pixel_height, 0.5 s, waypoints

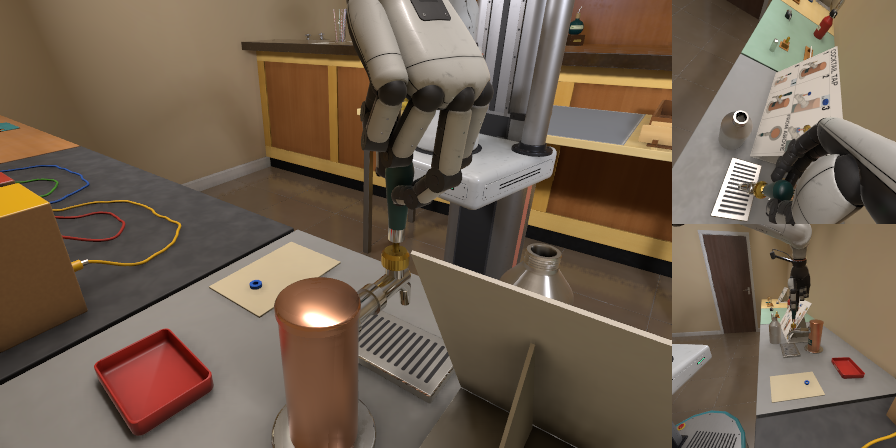R 65 152 416, -18 95 25, 51 31 -80, 21, tips 22 43 176, 34 85 177, 9 86 178, -15 61 79, -31 59 72. Base. Camera 415, -1 45 89, 100 2 0

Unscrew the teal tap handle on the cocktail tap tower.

R401174263502403500485t500534488i497485494m500483492r500500500l501500500 B500500500
